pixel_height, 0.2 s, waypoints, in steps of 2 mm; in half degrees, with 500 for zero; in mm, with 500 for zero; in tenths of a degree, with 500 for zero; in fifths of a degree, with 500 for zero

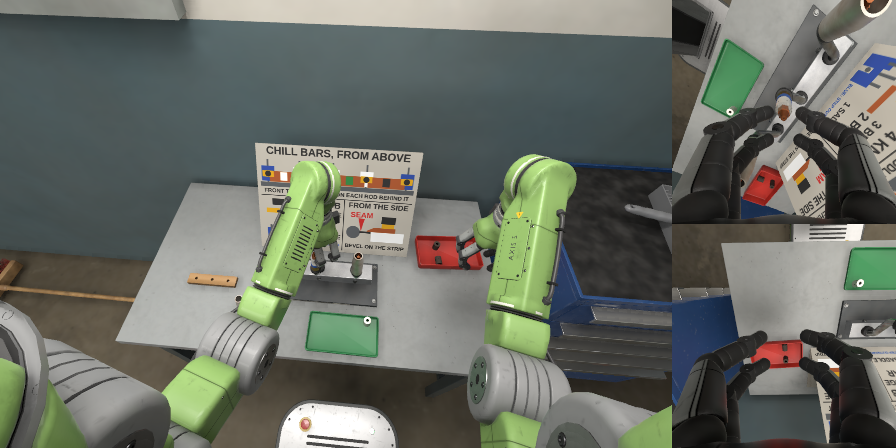R 319 614 332, 0 100 0, -100 0 8, 35, tips 18 -26 146, 18 26 146, -18 26 146, -18 -25 146. L -39 675 387, 0 100 0, -44 0 90, 24, tips 18 20 147, 18 -19 147, -18 -20 146, -18 20 147. Base. Head 5 55. Camera 1656, 0 82 57, 100 0 0

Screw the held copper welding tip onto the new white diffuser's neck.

R477258521500500500501t500500500i500500500m500500500r500500500 L319250491501481500500i500500500m500501500r500500500 B500500500 E500500
